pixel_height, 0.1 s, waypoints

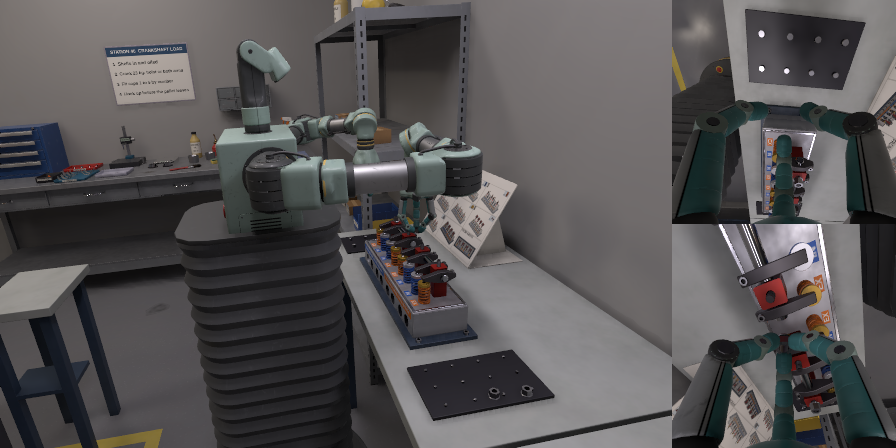R 198 418 1103, 0 100 -1, -77 0 64, 11, tips 0 -14 146, 11 7 145, -12 7 146. L 86 403 1453, 0 100 0, 71 0 71, 38, tips 0 27 147, 24 -14 147, -23 -13 147. Base. Camera 625, -2 34 94, 100 6 0

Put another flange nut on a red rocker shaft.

R408221200501491500489t500514492i481489488m519489487 L366190222500501499500t500500499i500500500m500501499 B500500500
